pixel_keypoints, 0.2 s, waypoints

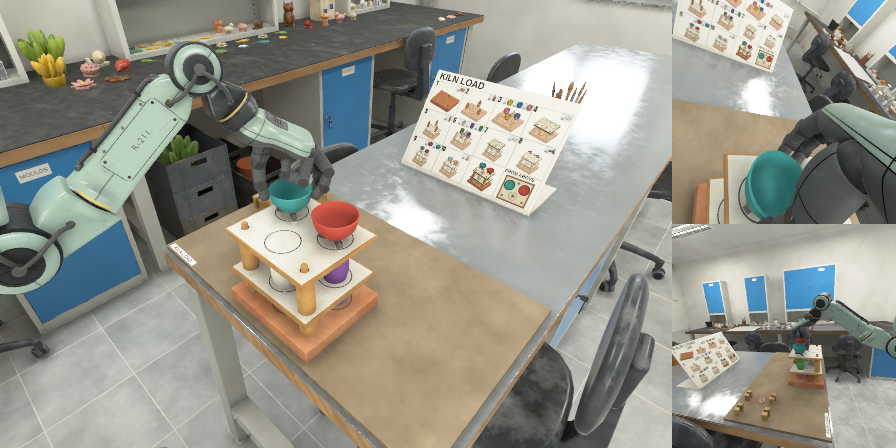R -83 -63 760, 0 79 61, 98 -11 14, 75, tips 19 9 149, 31 103 150, 8 102 150, -14 52 68. Base. Camera 645, 0 -80 -60

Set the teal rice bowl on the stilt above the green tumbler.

R449356500424451499483442501t500494500i500506500m500507500r500499506 B500500500
